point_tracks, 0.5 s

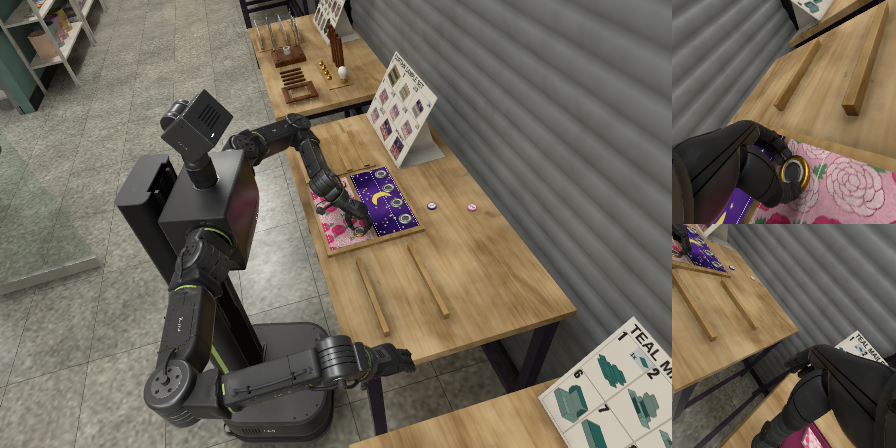R 98 304 918, 13 70 70, 84 -45 30, 81, tips 13 -10 103, 18 89 104, 3 89 105, -11 90 102, -24 88 86. L 76 16 1465, 15 71 69, -95 -9 30, 27, tips 11 -19 104, 20 -59 105, 5 -58 105, -8 -33 56, -18 -33 50. Base. Camera 1065, -13 -71 -70
0: (379.4, 340.9, 0.834)
1: (362.8, 385.2, 0.903)
2: (402.5, 358.0, 0.933)
3: (0.013, -0.010, 0.103)
4: (0.018, 0.089, 0.104)
5: (0.003, 0.089, 0.105)
6: (-0.011, 0.090, 0.102)
7: (-0.024, 0.088, 0.086)
10: (353.7, 200.6, 1.382)
11: (351.3, 227.2, 1.472)
12: (365.3, 228.6, 1.458)
13: (0.011, -0.019, 0.104)
14: (0.020, -0.059, 0.105)
15: (0.005, -0.058, 0.105)
16: (-0.008, -0.033, 0.056)
17: (-0.018, -0.033, 0.050)
base: (0.000, 0.000, 0.000)

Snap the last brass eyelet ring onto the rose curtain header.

0: (380.3, 340.4, 0.835)
1: (363.5, 384.8, 0.903)
2: (403.2, 357.7, 0.934)
10: (354.0, 199.8, 1.381)
11: (354.7, 226.8, 1.468)
12: (362.0, 227.5, 1.461)
13: (0.013, -0.033, 0.101)
14: (0.019, -0.052, 0.104)
15: (0.005, -0.052, 0.103)
16: (-0.008, -0.033, 0.052)
17: (-0.017, -0.033, 0.047)
